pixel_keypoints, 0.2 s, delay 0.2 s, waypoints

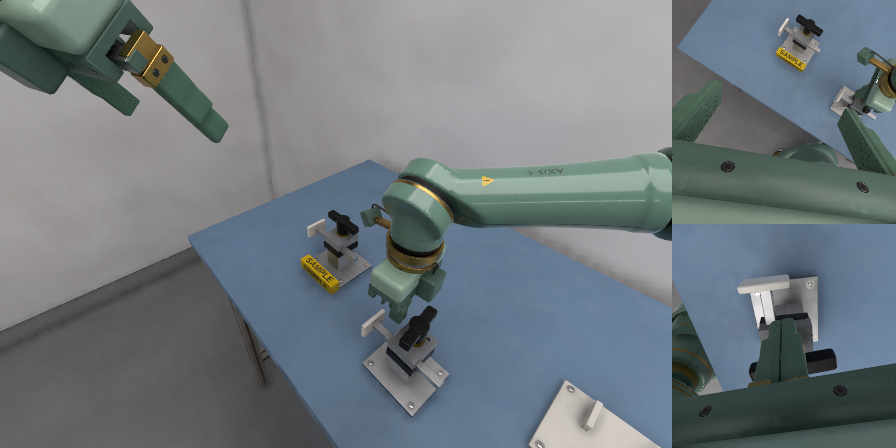R 96 136 468, -1 78 62, 69 -45 57, 0. L -160 -104 282, 25 31 92, 88 32 -34, 110. Base. Camera 1375, 0 -78 -63

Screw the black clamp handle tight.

R573547501541661450578602548 L167135502 B500500500
